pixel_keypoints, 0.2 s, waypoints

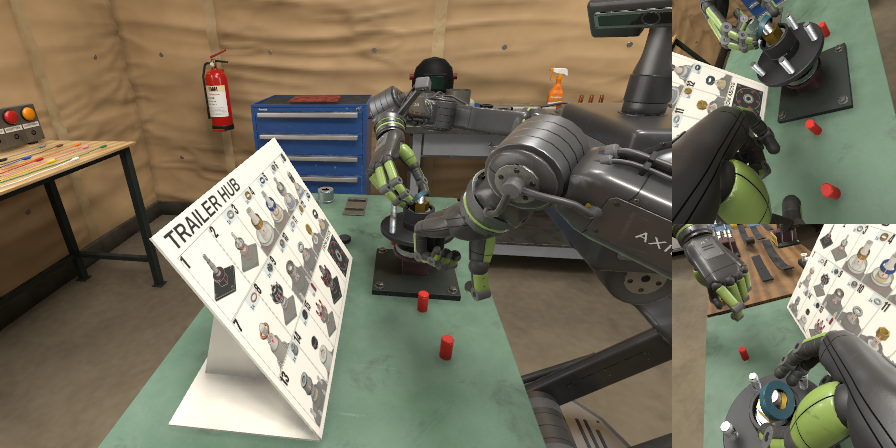R 146 -55 700, 51 86 -10, -68 32 -66, 46, tips 15 16 125, 24 77 125, 6 78 125, -10 40 66, -22 39 60. L 159 78 505, 2 90 44, 31 41 -86, 28, tips 16 -17 107, 16 -76 107, 6 -44 74, -10 -40 66, -22 -39 59. Base. Camera 423, -2 -90 -43

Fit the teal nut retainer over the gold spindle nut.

R544373498585448494569460506t499506500i500492500m500492500r500500500l501500499 L628461500629601496606570504t499500500i499501500m500500500r500500500l500500500 B500500500
